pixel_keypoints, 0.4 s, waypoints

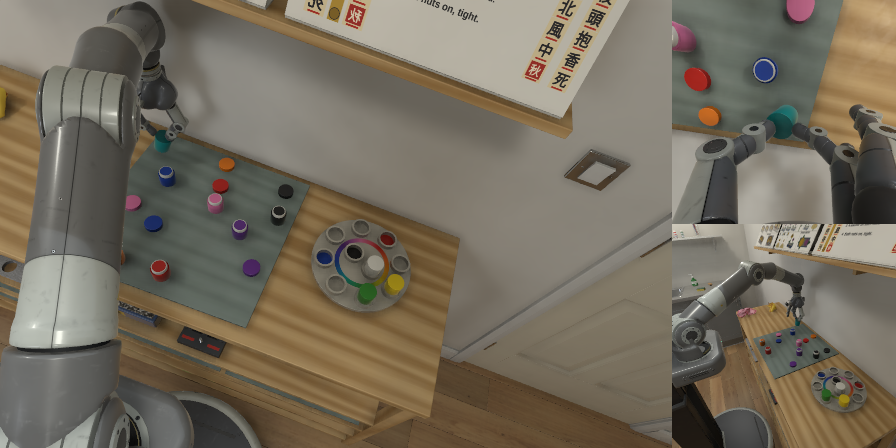R -442 -234 1041, -18 54 82, -97 -25 -5, 21, tips 0 -24 175, 30 94 177, 0 21 176, -30 94 176. Base. Camera 926, 19 -53 -82

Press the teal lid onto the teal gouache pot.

R313306505329364504319360505t500510496i500500500m500489495r500500500 B500500500
